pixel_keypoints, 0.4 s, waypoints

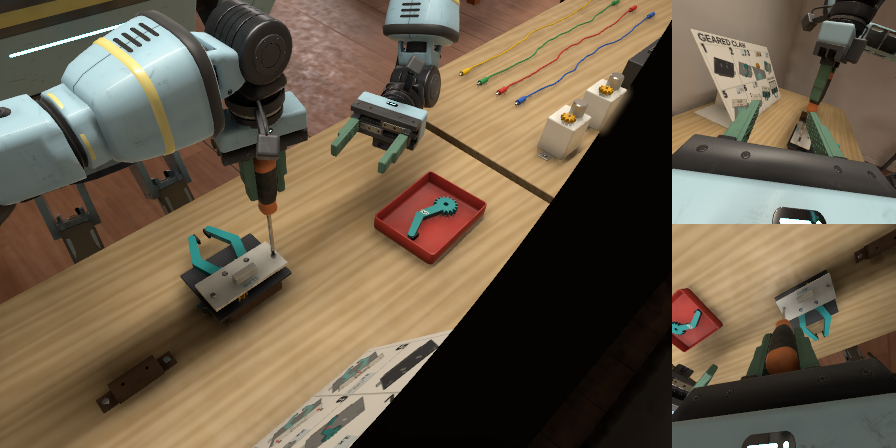R -96 -52 702, -2 67 74, -88 34 -33, 29. L 36 -101 757, -48 64 -60, -88 -36 31, 66. Base. Camera 688, 2 -68 -74

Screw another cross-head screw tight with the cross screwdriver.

R419324491434433485421440499 L557333500
